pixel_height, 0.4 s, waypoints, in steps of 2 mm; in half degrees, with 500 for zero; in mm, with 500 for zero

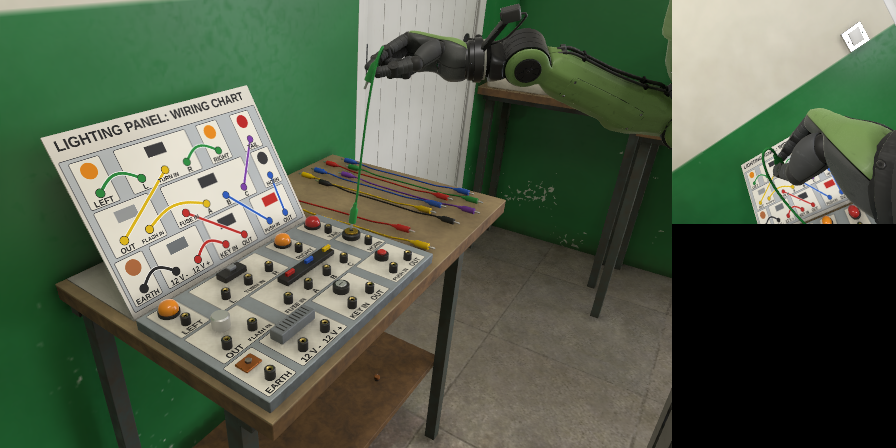R 65 160 809, -86 28 -43, -50 -22 84, 0, tips 16 36 124, 16 57 126, 7 45 63, -10 43 56. Camera 1332, 0 47 88, 100 -1 0

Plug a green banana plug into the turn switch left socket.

R381066586500503500499t502515495i503485494m500500500r500500500
